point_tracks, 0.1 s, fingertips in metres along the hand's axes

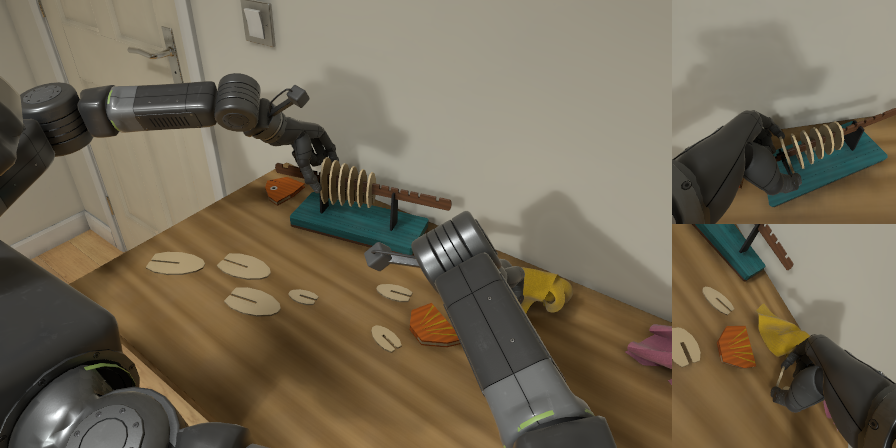R 200 137 716, 23 84 49, 43 -54 72, 18, tips 15 24 124, 15 70 125, 7 43 70, -10 41 62, -21 39 56. L -19 -91 978, 42 83 37, -44 54 -72, 40, tips 15 -9 124, 15 -84 125, 6 -43 74, -10 -40 66, -21 -39 59. Base. Camera 604, -4 -81 -59
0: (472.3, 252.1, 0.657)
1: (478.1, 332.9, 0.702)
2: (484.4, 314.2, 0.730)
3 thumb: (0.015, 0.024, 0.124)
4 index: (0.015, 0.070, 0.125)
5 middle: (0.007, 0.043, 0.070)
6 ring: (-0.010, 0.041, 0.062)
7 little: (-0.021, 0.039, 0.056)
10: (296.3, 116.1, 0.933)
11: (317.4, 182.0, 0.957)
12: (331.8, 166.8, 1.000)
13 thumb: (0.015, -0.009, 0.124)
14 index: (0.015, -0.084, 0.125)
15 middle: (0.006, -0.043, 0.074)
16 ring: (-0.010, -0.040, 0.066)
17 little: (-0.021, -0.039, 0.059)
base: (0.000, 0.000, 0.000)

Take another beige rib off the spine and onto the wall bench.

0: (472.5, 260.1, 0.659)
1: (482.5, 336.5, 0.708)
2: (486.3, 325.0, 0.724)
3 thumb: (0.015, 0.028, 0.124)
4 index: (0.015, 0.067, 0.124)
6 ring: (-0.010, 0.041, 0.061)
10: (296.3, 116.1, 0.934)
11: (317.7, 181.7, 0.958)
12: (331.4, 167.2, 0.999)
13 thumb: (0.015, -0.012, 0.124)
14 index: (0.015, -0.081, 0.125)
